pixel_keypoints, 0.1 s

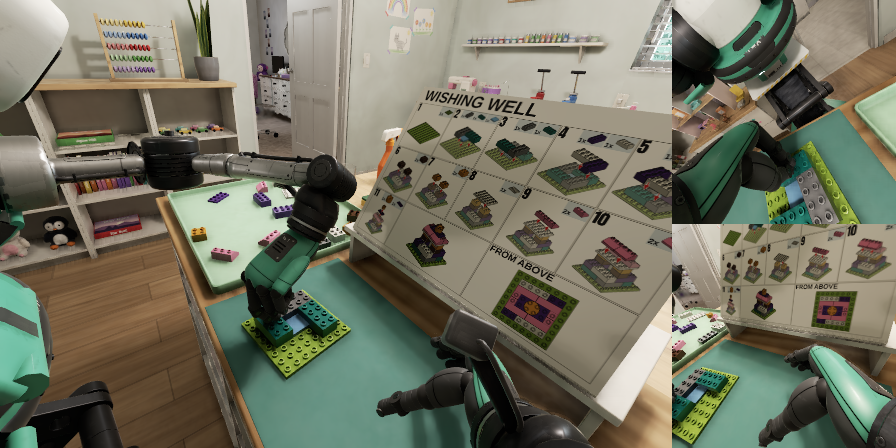R 97 180 363, -51 37 77, 71 -31 63, 96, tips 15 -12 123, 21 106 124, 4 106 125, -13 107 122, -28 104 102. L -98 134 467, -4 88 48, 73 -30 61, 0, tips 15 -41 124, 23 -48 125, 6 -46 123, -10 -43 56, -22 -42 51. Camera 393, 4 -88 -48

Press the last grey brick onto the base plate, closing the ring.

R675724502 L430528500441621500430630500t501490496i500501499m500499499r500500501l501500500
